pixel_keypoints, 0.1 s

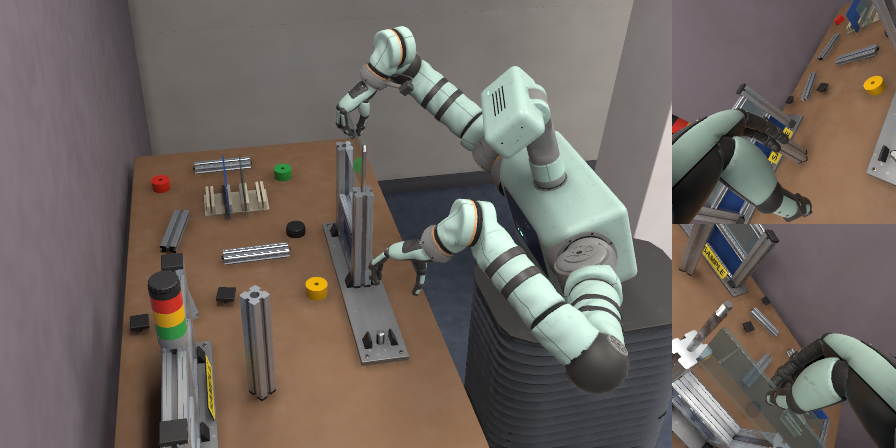R 40 -197 1631, 6 75 66, -96 22 -16, 0, tips 12 32 105, 18 44 104, 4 43 103. L 111 106 1372, -13 79 60, 95 27 -16, 59, tips 6 -4 104, 18 -75 105, 3 -76 105. Base. Camera 1142, 0 -81 -58

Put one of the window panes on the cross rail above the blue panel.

R514292506522364504513367504t500512496i500494498m500495497 L572508500582596500538575500i500499500m500500500
